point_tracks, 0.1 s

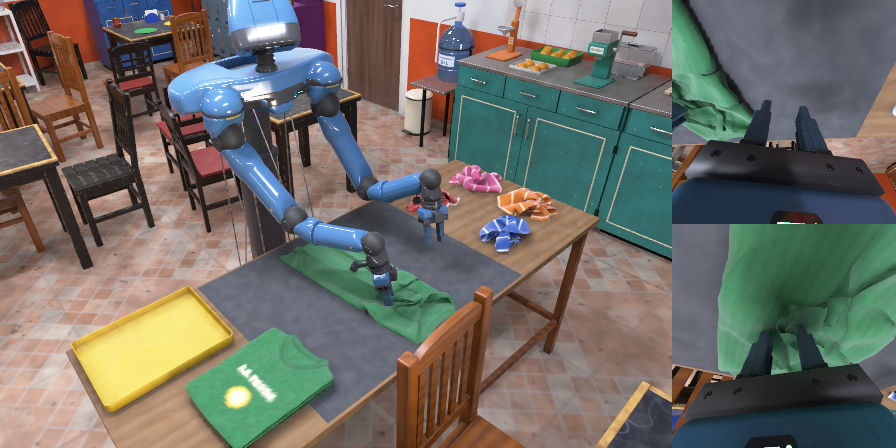R 175 243 1674, 27 81 51, 13 -56 82, 36. L 352 57 1807, 13 94 32, 94 -22 27, 36. Base. Camera 1981, -3 -83 -56
0: (379.7, 268.6, 1.612)
1: (387.5, 302.3, 1.651)
2: (388.2, 290.8, 1.696)
10: (431.4, 207.0, 1.769)
11: (440.5, 237.2, 1.815)
12: (426.6, 240.8, 1.800)
base: (0.000, 0.000, 0.000)

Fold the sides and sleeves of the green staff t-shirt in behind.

0: (379.7, 269.9, 1.615)
1: (387.6, 303.5, 1.653)
2: (388.3, 292.0, 1.699)
10: (431.4, 207.0, 1.769)
11: (440.5, 237.2, 1.815)
12: (426.5, 240.7, 1.800)
